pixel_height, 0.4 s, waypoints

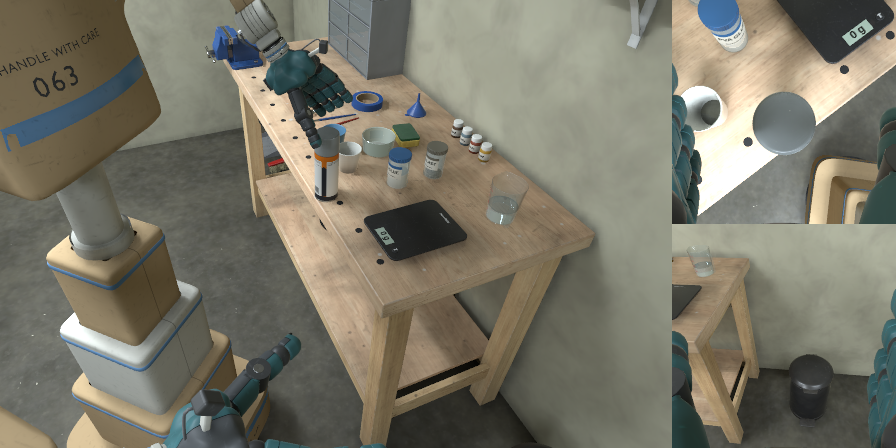R -10 556 289, 84 22 50, 50 4 -86, 156, tips 0 -96 181, 43 93 184, 14 93 184, -14 93 184, -43 93 184. L -18 587 1054, 56 82 -13, -23 0 -97, 156, tips 0 96 181, 43 -92 184, 14 -92 184, -14 -92 184, -43 -92 184. Camera 823, 1 66 75, 100 -2 0

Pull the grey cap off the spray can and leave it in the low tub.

R317407267500500500500 L324130199500500500471t500482500i500520500m500520500r500520500l500520500
